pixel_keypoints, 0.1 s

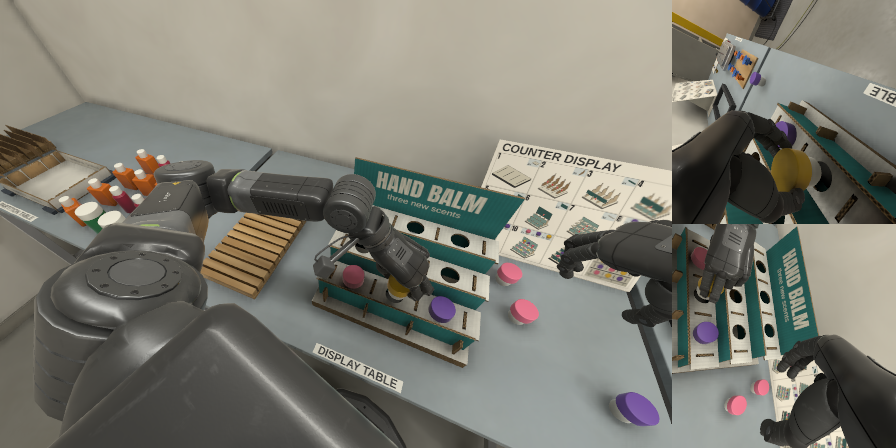R 339 84 330, 29 55 78, -42 -66 62, 57, tips 15 11 124, 24 82 125, 7 83 125, -10 40 66, -21 39 60. L 130 118 525, 18 46 87, -78 -47 41, 43, tips 15 -19 124, 23 -77 125, 6 -76 125, -10 -43 56, -22 -42 51. Base. Head 38 49. Camera 1474, 0 -66 -75

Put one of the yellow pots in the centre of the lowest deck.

R829527500799639495731560504t500500500i500500500m500500500r500500500l500500500 L565558509552576502572596514t501489498i499507499m500506499r500500500l501501501 B500500500
